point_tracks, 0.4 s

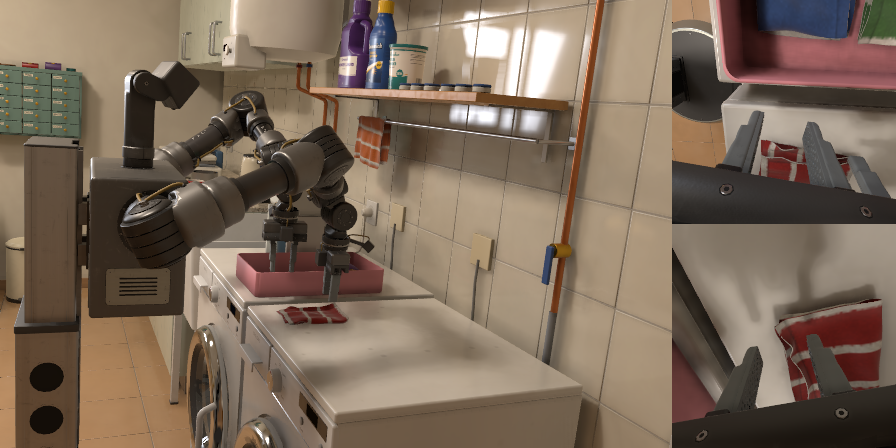R -15 176 1666, -11 96 25, 29 27 -92, 44. L -140 112 1708, -8 98 18, 97 4 22, 39. Base. Camera 1375, 8 -98 -18
0: (334.0, 247.1, 1.637)
1: (325.4, 287.9, 1.696)
2: (332.6, 297.0, 1.637)
10: (284.3, 220.6, 1.687)
11: (292.4, 266.2, 1.715)
12: (269.9, 265.6, 1.702)
base: (0.000, 0.000, 0.000)

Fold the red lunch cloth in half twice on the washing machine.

0: (332.6, 254.3, 1.641)
1: (323.9, 294.6, 1.700)
2: (331.4, 304.0, 1.641)
10: (282.3, 219.5, 1.689)
11: (290.3, 265.2, 1.717)
12: (267.8, 264.5, 1.703)
